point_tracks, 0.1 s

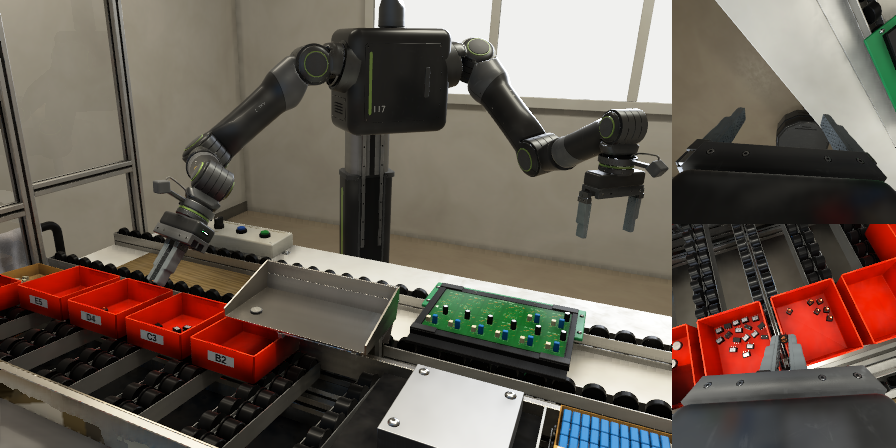R -327 98 989, -42 87 -25, -76 -19 62, 12. L 554 9 1106, 0 95 32, -95 10 -29, 110. Camera 526, 0 -95 -32
0: (189.4, 219.7, 1.020)
1: (162.1, 278.6, 0.979)
2: (152.4, 274.2, 0.999)
10: (614.5, 170.4, 1.067)
11: (578.9, 230.8, 1.087)
12: (629.6, 224.2, 1.125)

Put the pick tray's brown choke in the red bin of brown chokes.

0: (174.9, 231.5, 1.041)
1: (145.1, 288.0, 0.995)
2: (136.4, 284.0, 1.012)
10: (614.6, 170.5, 1.067)
11: (579.1, 230.9, 1.087)
12: (629.8, 224.3, 1.125)
